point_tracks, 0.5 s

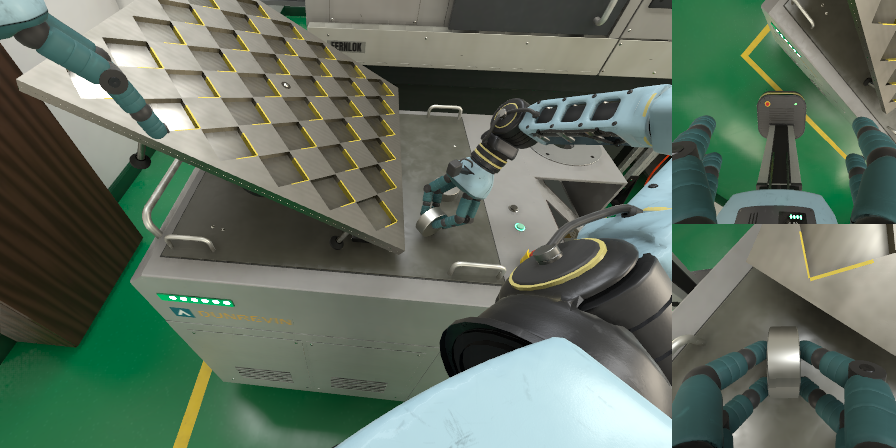R 207 -14 676, -49 72 50, -48 -70 53, 19, tips 19 -18 130, 19 17 130, -19 18 130, -19 -18 131. L -214 -62 254, 0 65 76, 77 -48 41, 112, tips 19 66 131, 19 -66 131, -19 -66 131, -19 66 131. Camera 1444, 0 -64 -77
0: (476.5, 169.8, 0.616)
1: (441.8, 222.9, 0.666)
2: (429.5, 209.8, 0.687)
3: (0.019, -0.018, 0.130)
4: (0.019, 0.017, 0.130)
5: (-0.019, 0.018, 0.130)
6: (-0.019, -0.018, 0.131)
10: (-98.0, -59.3, 0.162)
11: (144.4, 113.2, 0.281)
12: (-48.3, 179.5, 0.227)
13: (0.019, 0.066, 0.131)
14: (0.019, -0.066, 0.131)
15: (-0.019, -0.066, 0.131)
16: (-0.019, 0.066, 0.131)

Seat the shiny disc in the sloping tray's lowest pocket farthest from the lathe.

0: (479.9, 164.9, 0.600)
1: (454.1, 218.6, 0.668)
2: (443.8, 212.1, 0.677)
3: (0.019, -0.010, 0.128)
4: (0.019, 0.005, 0.125)
5: (-0.019, 0.005, 0.126)
6: (-0.019, -0.004, 0.126)
10: (-98.5, -58.7, 0.162)
11: (144.1, 113.3, 0.281)
12: (-48.3, 179.8, 0.227)
